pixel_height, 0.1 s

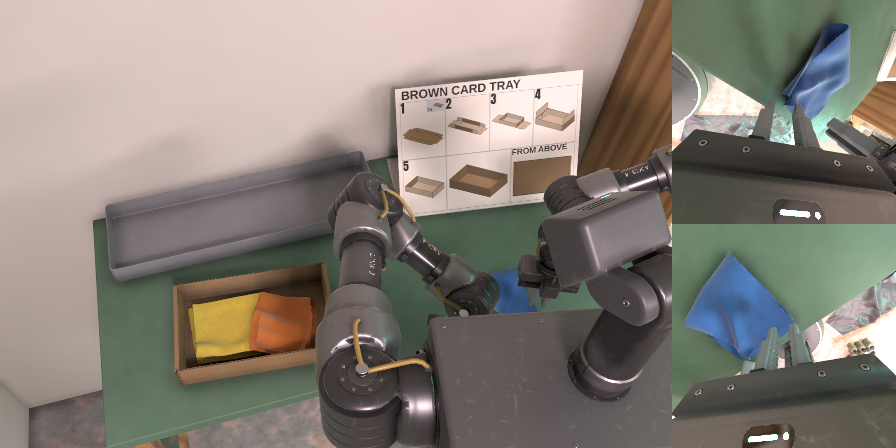R 385 1145 682, 0 100 0, 99 0 -17, 16. L 286 1177 623, 38 80 47, 51 -61 61, 26. Base. Camera 1203, -2 79 61, 100 2 0

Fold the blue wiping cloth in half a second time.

R537299058 L491332025500500499500 B500500500
